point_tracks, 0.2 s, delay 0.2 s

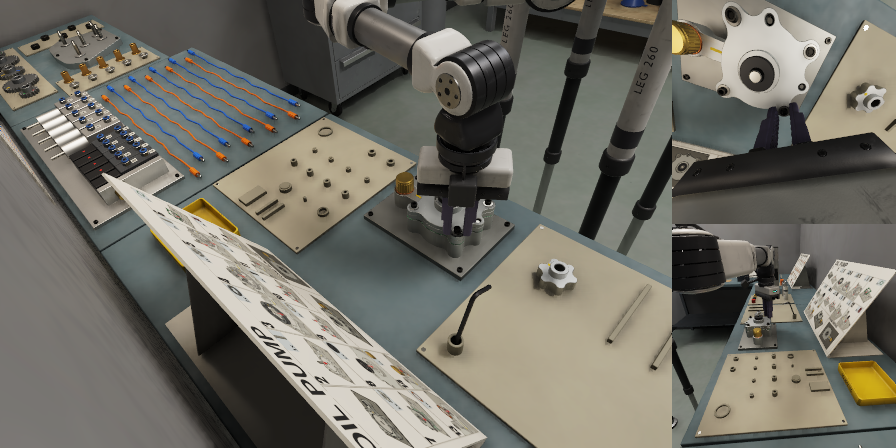R 173 2 621, 13 69 71, 97 8 -25, 16. Base. Camera 527, -13 -69 -71
0: (463.7, 156.5, 0.536)
1: (443.5, 223.1, 0.625)
2: (469.9, 225.0, 0.616)
base: (0.000, 0.000, 0.000)

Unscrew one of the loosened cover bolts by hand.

0: (463.8, 156.6, 0.535)
1: (445.5, 218.9, 0.630)
2: (468.3, 229.4, 0.611)
